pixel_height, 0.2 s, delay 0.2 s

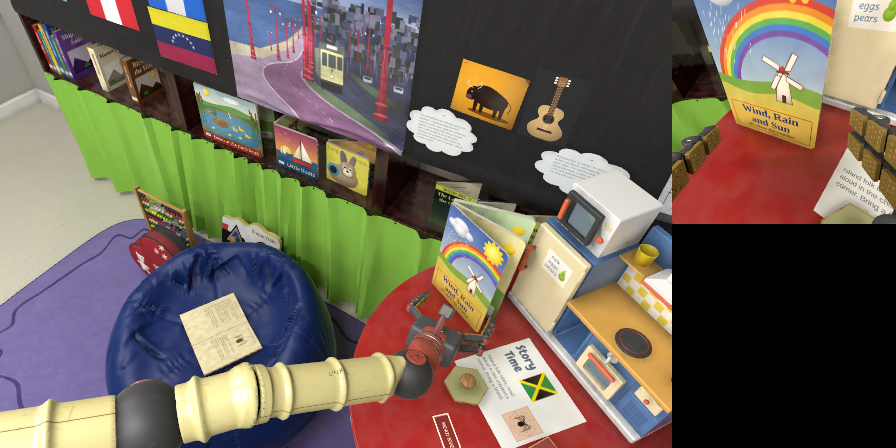R 274 872 602, 51 41 76, 83 0 -56, 132. Camera 1003, 1 71 70, 100 -1 0

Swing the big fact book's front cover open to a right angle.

R455312118
